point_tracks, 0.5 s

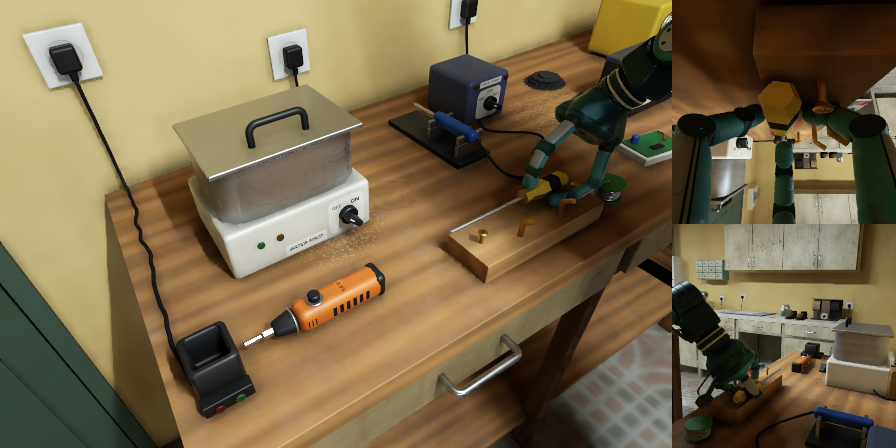R 310 -58 674, -54 80 25, 8 34 -94, 40, tips 0 -28 152, 25 14 152, -24 14 151. Camera 474, -7 -76 -65
0: (593.3, 116.2, 0.644)
1: (529.5, 179.6, 0.701)
2: (549.7, 190.0, 0.646)
3: (0.000, -0.028, 0.152)
4: (0.025, 0.014, 0.152)
5: (-0.024, 0.014, 0.151)

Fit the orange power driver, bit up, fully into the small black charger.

0: (596.0, 107.2, 0.635)
1: (530.2, 171.7, 0.695)
2: (553.0, 182.6, 0.634)
3: (0.000, -0.031, 0.152)
4: (0.027, 0.015, 0.153)
5: (-0.027, 0.016, 0.152)
